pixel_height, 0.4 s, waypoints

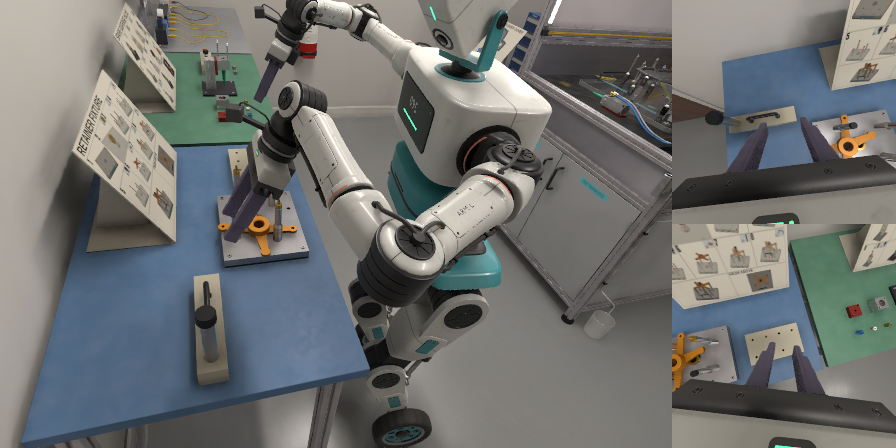R -156 469 1094, -39 92 4, 11 0 99, 32. L -137 496 572, -45 89 -10, -24 -1 97, 60. Base. Camera 709, 7 64 76, 99 -11 0

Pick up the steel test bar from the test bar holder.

R260093240500500500500 L208282211500491496500 B500500500
